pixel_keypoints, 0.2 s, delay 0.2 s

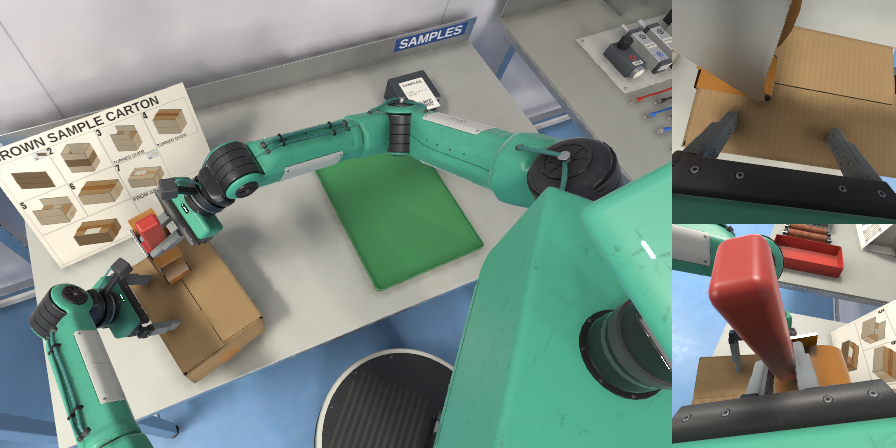R -319 34 809, -75 58 31, -58 -81 10, 22. L -361 158 940, 40 7 92, 62 72 -32, 108. Base. Camera 1051, 7 -46 -88

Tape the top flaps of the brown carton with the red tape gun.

R397543470348598475341583468 L274623504339654503308579505 B500500500
